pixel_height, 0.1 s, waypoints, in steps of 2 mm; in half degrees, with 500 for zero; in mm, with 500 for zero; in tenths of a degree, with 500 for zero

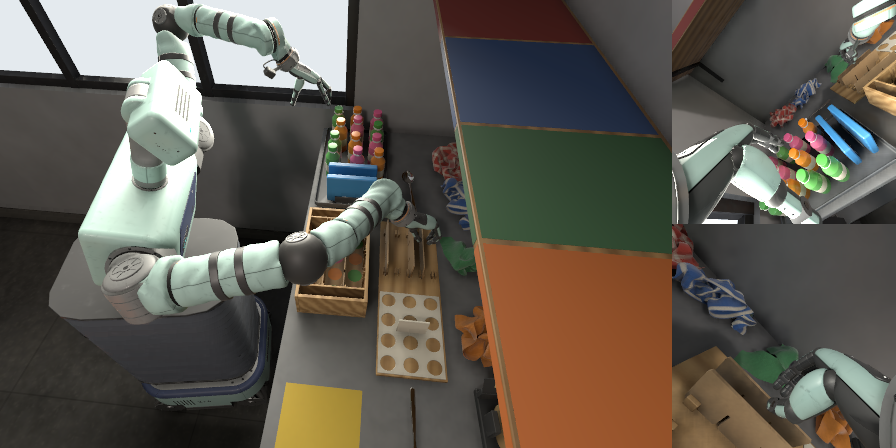R 239 782 588, 17 99 -1, 98 -17 -10, 11, tips 13 27 104, 18 51 105, 4 51 105. L -67 593 928, 0 100 0, -100 0 -6, 81, tips 13 10 103, 18 -89 104, 3 -90 105. Base. Camera 1645, 1 77 63, 100 -1 0

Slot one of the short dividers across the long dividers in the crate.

R422241425500500500499t499499500m499499500 L310101526500500500500
